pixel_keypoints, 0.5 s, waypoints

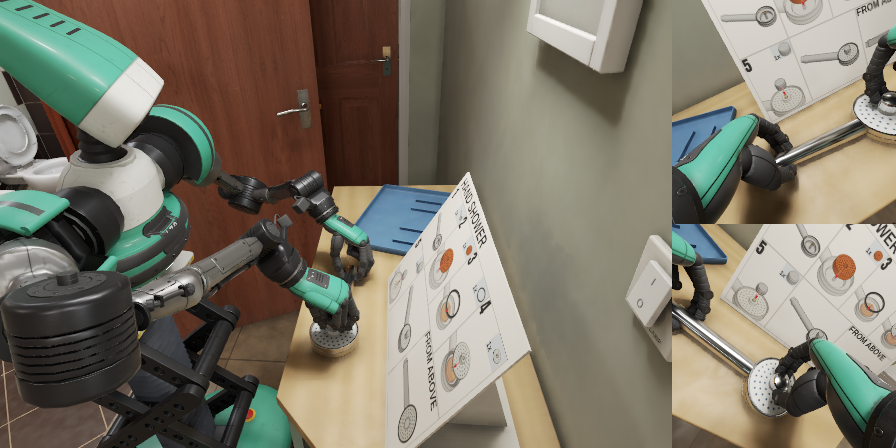R -6 184 773, 8 84 53, 99 -1 -13, 20, tips 14 29 124, 24 64 125, 6 63 125, -10 40 63, -21 39 57. L 32 114 932, 0 98 22, -97 -5 22, 19, tips 15 -29 125, 24 -63 125, 6 -64 125, -10 -43 56, -22 -42 51. Base. Camera 611, -8 -84 -53

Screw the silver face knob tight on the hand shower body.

R490570503493638511499651493t504524491i498488496m499489495r500500495l500501496 L514497499508573498519574502t501484496i498512496m500504499r500500500l501501501 B500500500
